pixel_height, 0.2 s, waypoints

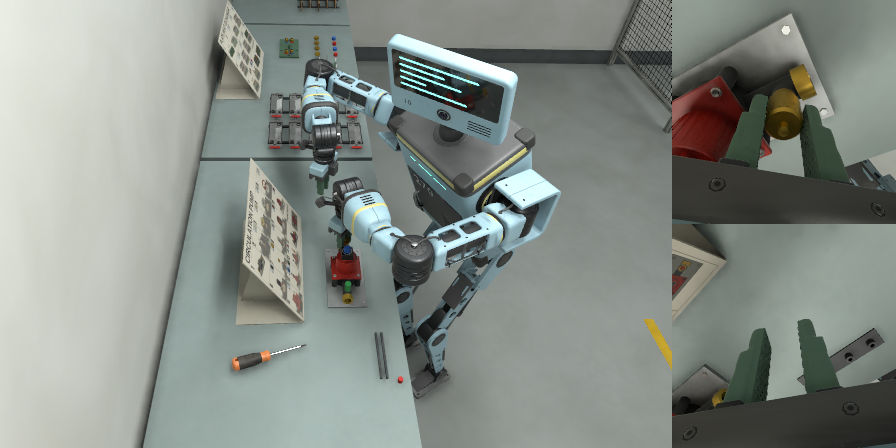R 6 1139 1312, 0 100 0, 43 0 90, 23. L 76 1183 1116, 0 100 0, 60 0 80, 27. Base. Camera 1260, 3 70 71, 100 -4 0

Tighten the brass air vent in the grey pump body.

L343241077500501500515 B500500500
